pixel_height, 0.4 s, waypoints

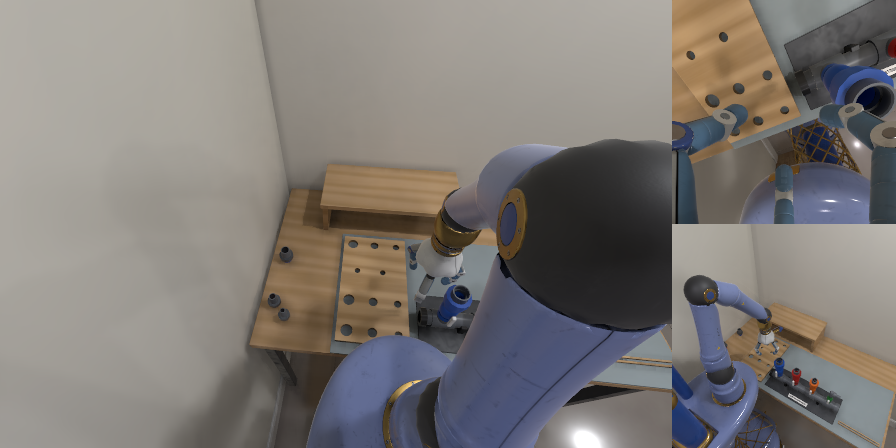R 208 609 313, -1 100 1, 50 2 -87, 72, tips 0 -44 146, 37 21 146, -38 22 146. Base. Camera 842, 0 79 62, 100 0 0

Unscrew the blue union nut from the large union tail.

R462285244499581499501t500500500i500500500m500500500 B500500500
